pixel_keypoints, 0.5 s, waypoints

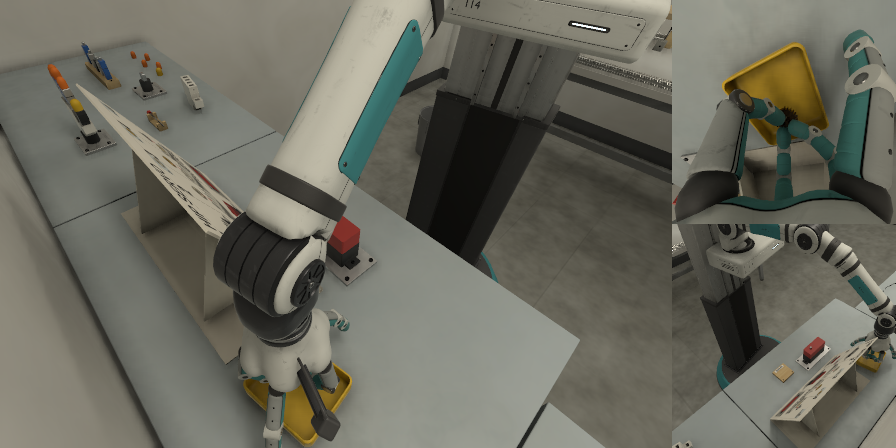R -58 201 458, -2 68 73, -90 -34 29, 9, tips 0 -12 133, 93 -30 143, 8 10 132, -8 10 132, -94 -30 143. Base. Camera 1334, 3 -69 -73

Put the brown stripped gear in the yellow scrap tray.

R448666506462730508449719502t500503498i500500500m499498499r501499499l500500500 B500500500
